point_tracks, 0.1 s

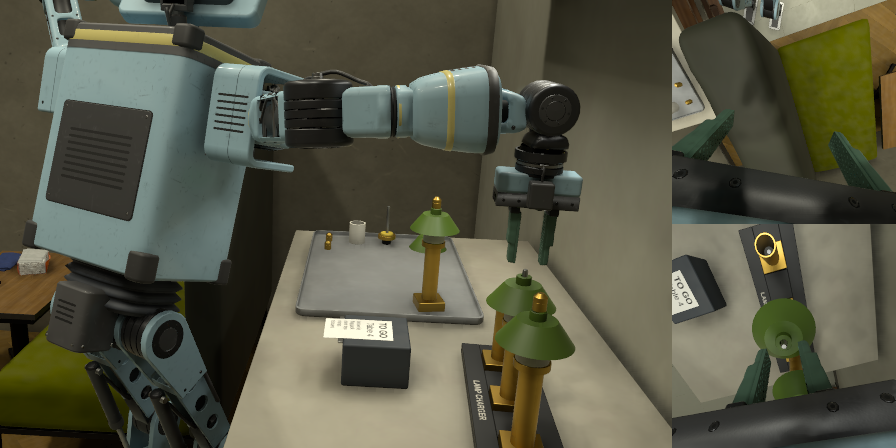R 274 43 972, -5 96 28, 99 8 -10, 33. L -382 -352 1766, -4 96 28, -84 -18 51, 110. Base. Camera 1382, 4 -96 -28
0: (537.4, 171.0, 0.938)
1: (507.7, 251.8, 0.974)
2: (545.6, 254.8, 0.969)
10: (187.1, 39.6, 1.733)
11: (170.2, 85.4, 1.799)
12: (206.8, 89.4, 1.733)
base: (0.000, 0.000, 0.000)

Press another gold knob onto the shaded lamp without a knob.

0: (535.6, 167.8, 0.957)
1: (506.8, 247.5, 0.992)
2: (543.7, 249.9, 0.989)
10: (187.2, 39.7, 1.733)
11: (170.2, 85.5, 1.799)
12: (206.9, 89.5, 1.733)
